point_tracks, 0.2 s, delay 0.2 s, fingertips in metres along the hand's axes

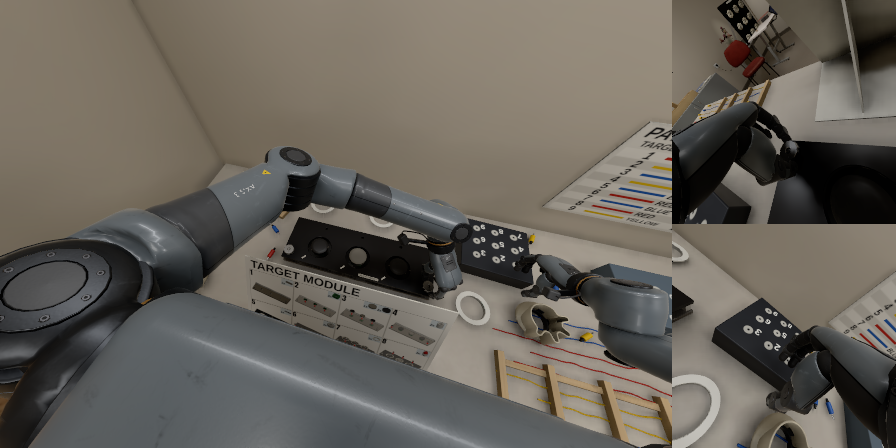R 499 149 594, -1 54 84, 27 -81 52, 52, tips 17 12 124, 27 81 124, 6 81 125, -13 40 67. L 267 174 633, 1 54 84, -38 -78 50, 15, tips 16 -24 124, 25 -67 125, 6 -45 64, -13 -42 57. Base. Head 17 57. Camera 687, 0 -54 -84
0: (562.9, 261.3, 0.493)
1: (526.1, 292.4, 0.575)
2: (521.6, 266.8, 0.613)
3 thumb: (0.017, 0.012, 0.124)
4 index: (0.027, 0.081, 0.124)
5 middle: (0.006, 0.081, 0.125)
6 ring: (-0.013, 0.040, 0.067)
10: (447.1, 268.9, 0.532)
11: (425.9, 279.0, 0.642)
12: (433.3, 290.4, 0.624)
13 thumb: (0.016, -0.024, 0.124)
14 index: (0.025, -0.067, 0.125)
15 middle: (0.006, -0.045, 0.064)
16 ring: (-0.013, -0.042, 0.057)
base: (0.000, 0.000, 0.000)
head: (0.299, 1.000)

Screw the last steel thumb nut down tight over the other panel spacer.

0: (562.8, 261.3, 0.493)
1: (526.1, 292.4, 0.575)
2: (521.6, 266.9, 0.613)
3 thumb: (0.017, 0.013, 0.124)
6 ring: (-0.013, 0.040, 0.068)
10: (447.1, 269.6, 0.532)
11: (428.6, 281.9, 0.638)
12: (430.2, 288.9, 0.627)
13 thumb: (0.017, -0.032, 0.122)
14 index: (0.024, -0.060, 0.123)
15 middle: (0.006, -0.044, 0.068)
16 ring: (-0.014, -0.041, 0.061)
